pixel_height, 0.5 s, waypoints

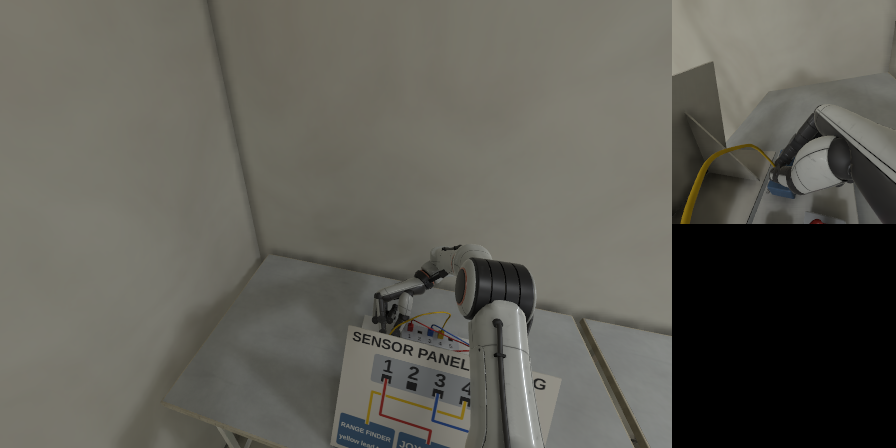R 147 735 468, -22 62 -75, -96 0 28, 0, tips 25 55 178, 24 75 179, 9 62 97, -14 58 86, -30 57 78. Base. Camera 815, 0 58 82, 100 0 0

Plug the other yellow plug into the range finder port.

R386337084500500500500t497511496i501490497m501499501r500500500l501500500 B500500500
